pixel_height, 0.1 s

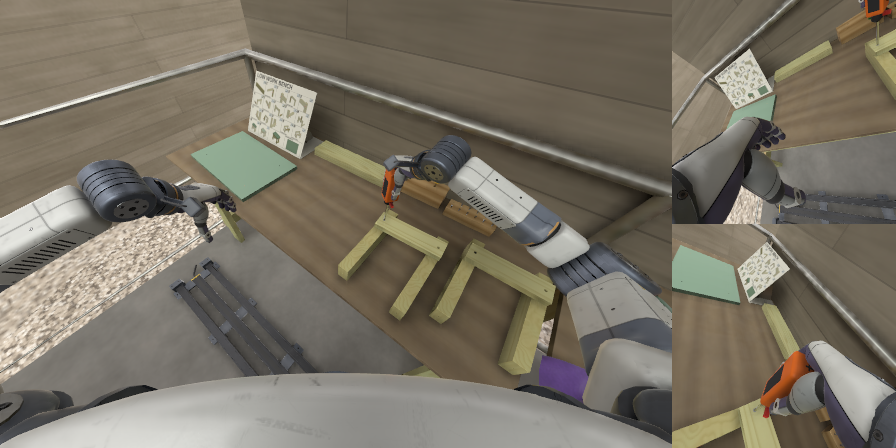R 159 452 493, -14 99 8, -15 -11 98, 38, tips 10 16 128, 21 69 129, 3 69 125, -10 42 58, -22 41 53. L -284 430 346, 0 100 1, -26 1 -96, 81, tips 15 1 125, 21 -95 125, 4 -95 126, -12 -96 122, -27 -94 107. Base. Head 0 52. Camera 685, 0 79 62, 100 0 0

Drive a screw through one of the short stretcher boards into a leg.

R389191213499503500485t504521498i500494499m501484494r500500500l500500500 L220220253500500500499t500500500m500499499r500500500l500499499 B500500500 E499500
